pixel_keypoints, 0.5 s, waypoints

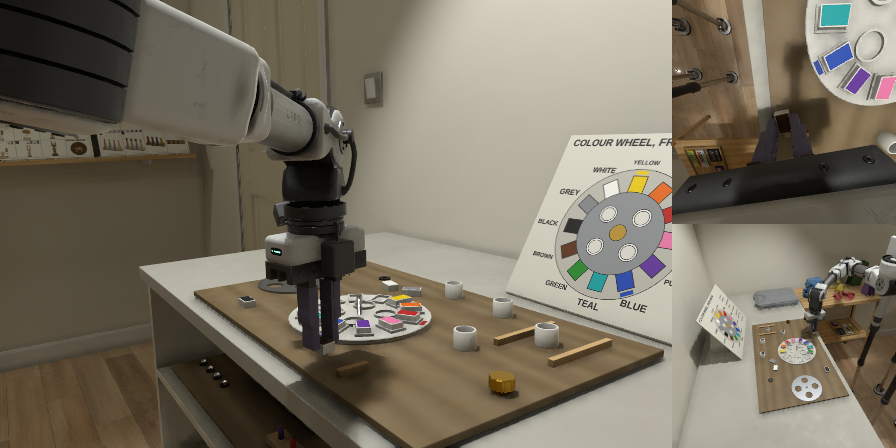R -18 127 636, 4 99 15, 73 -13 67, 18. Base. Camera 273, -3 -99 -15

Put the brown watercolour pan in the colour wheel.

R475464714474592719483587700 B500500500
